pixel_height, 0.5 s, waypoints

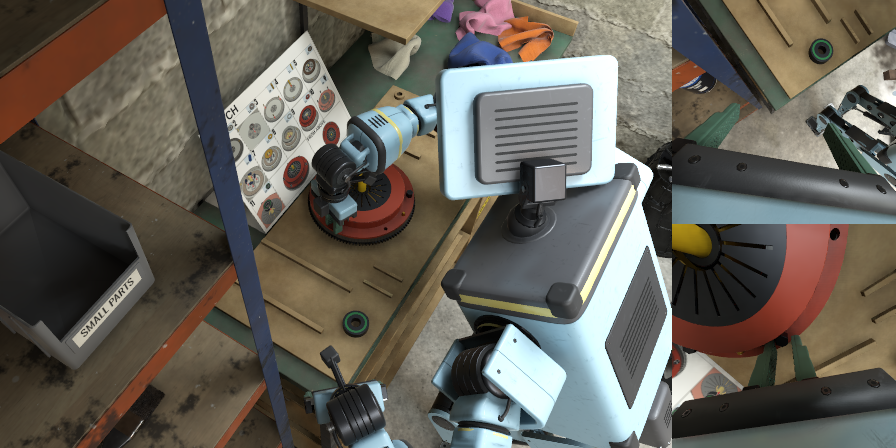R -5 1166 811, 0 100 0, 58 0 -81, 21. L 11 1083 381, -9 88 47, 98 0 19, 110. Base. Camera 1237, 0 82 57, 100 0 0

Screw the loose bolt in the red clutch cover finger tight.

R335224071500418500500 L341391154
